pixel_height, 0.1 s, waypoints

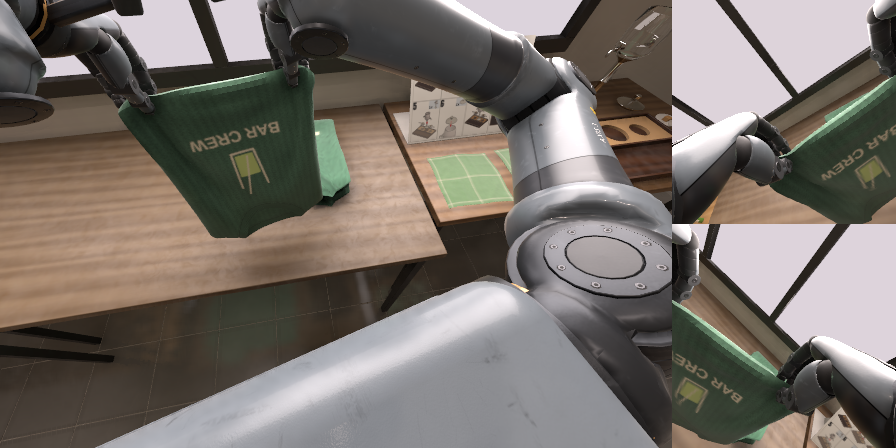R -74 196 395, -5 99 13, -37 -14 92, 3, tips 13 38 123, 24 57 124, 6 58 124, -13 54 122. L -263 196 319, -5 99 13, 37 14 -92, 1, tips 17 -45 122, 25 -63 124, 6 -63 125, -14 -59 121. Base. Head -22 58. Camera 614, 0 85 53, 100 0 0

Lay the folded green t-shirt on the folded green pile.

R286073417500499500497t507527488i499485493m500492496r500498499 L142103417500499500499t503477488i499513496m500509497r500500500 B500500430 E502500
